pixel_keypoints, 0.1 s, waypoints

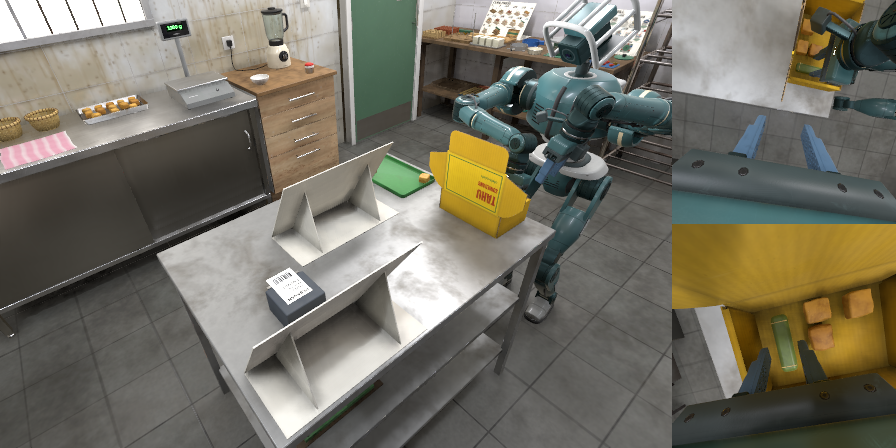R 537 -62 1263, -14 87 47, -59 -46 67, 38. L 556 -130 1011, -10 68 73, 81 -37 45, 50. Base. Camera 1634, -6 -80 -60

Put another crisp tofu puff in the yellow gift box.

R663382511660442505641427520 L734368501716419501701431500 B500499500
